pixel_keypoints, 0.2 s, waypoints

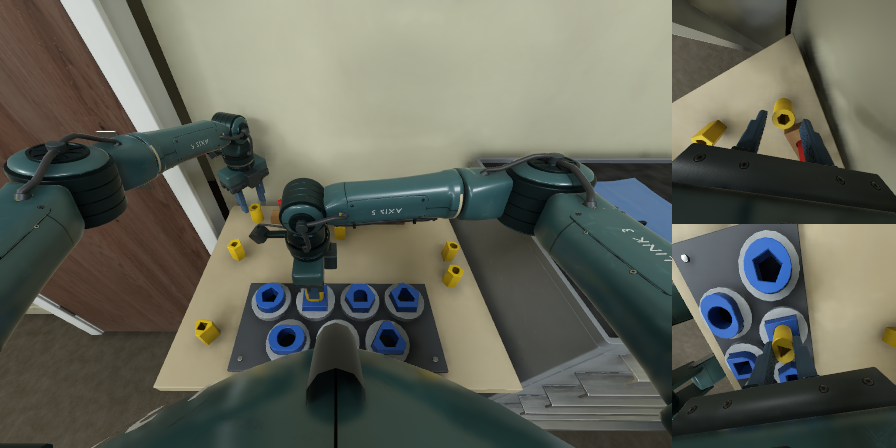R -43 122 493, 1 70 71, -1 -71 70, 25. L -226 -58 687, 0 70 71, 64 -55 54, 46. Base. Head 0 46. Camera 516, 0 -70 -72

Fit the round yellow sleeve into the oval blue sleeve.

R472535507477599524478586488 L405412504 B500500500
